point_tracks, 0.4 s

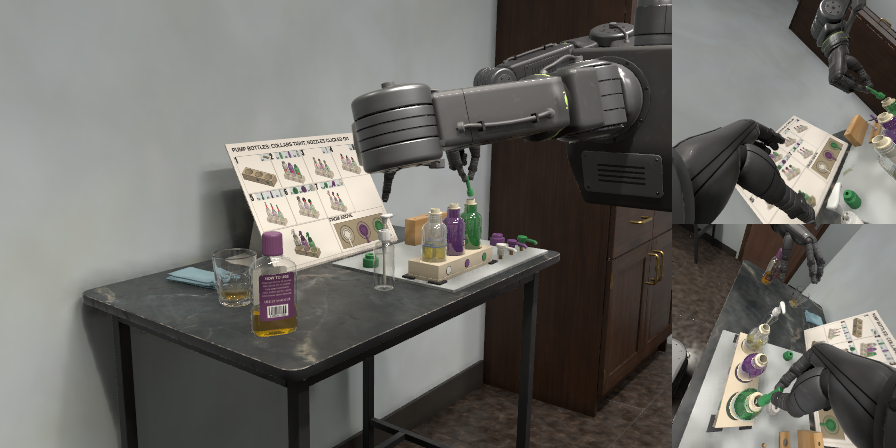R 275 -101 1467, 17 95 26, -93 24 -27, 0, tips 13 32 104, 14 45 106, 5 37 58, -8 34 51, -18 34 46. L 85 -87 1292, -7 62 78, 9 78 -62, 80, tips 13 7 104, 18 -86 105, 3 -85 106, -11 -86 103, -24 -86 87. Base. Camera 397, -1 -98 -20
0: (458.9, 118.5, 1.436)
1: (470.0, 174.0, 1.469)
2: (461.6, 176.1, 1.464)
3: (0.013, 0.032, 0.104)
4: (0.014, 0.045, 0.106)
5: (0.005, 0.037, 0.058)
6: (-0.008, 0.034, 0.051)
7: (-0.018, 0.034, 0.046)
10: (389.2, 129.1, 1.199)
11: (384.7, 196.7, 1.261)
12: (377.4, 156.8, 1.323)
13: (0.013, 0.007, 0.104)
14: (0.018, -0.086, 0.105)
15: (0.003, -0.085, 0.106)
16: (-0.011, -0.086, 0.103)
17: (-0.024, -0.086, 0.087)
base: (0.000, 0.000, 0.000)

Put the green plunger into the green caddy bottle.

0: (462.0, 120.2, 1.444)
1: (471.0, 176.6, 1.471)
2: (462.6, 178.1, 1.465)
3: (0.013, 0.036, 0.103)
4: (0.015, 0.041, 0.104)
5: (0.005, 0.037, 0.057)
10: (389.3, 129.2, 1.199)
11: (384.8, 196.7, 1.261)
12: (377.5, 156.8, 1.323)
13: (0.013, 0.007, 0.105)
15: (0.004, -0.086, 0.106)
16: (-0.011, -0.086, 0.102)
17: (-0.023, -0.086, 0.087)
